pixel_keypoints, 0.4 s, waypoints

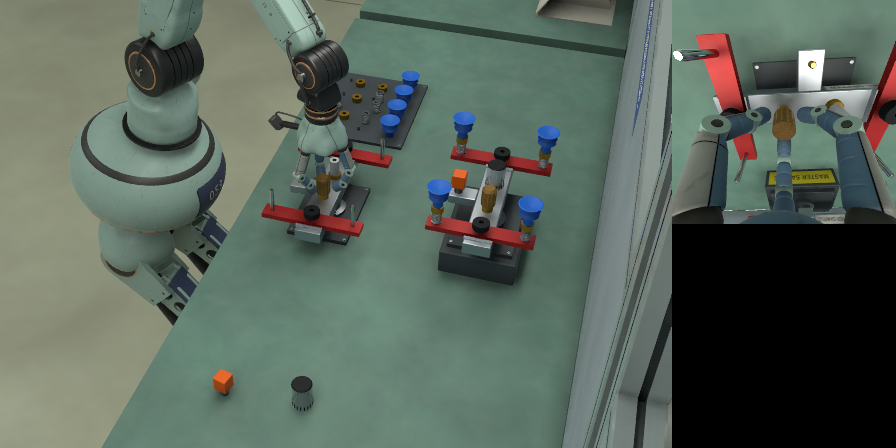R -24 -80 1780, 1 74 67, 77 -43 47, 36, tips 0 -26 146, 22 13 147, -23 13 146. Base. Camera 1230, -1 -75 -66

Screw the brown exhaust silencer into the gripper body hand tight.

R485358500487451494486420506t500500500i501500500m501499500 B500500500
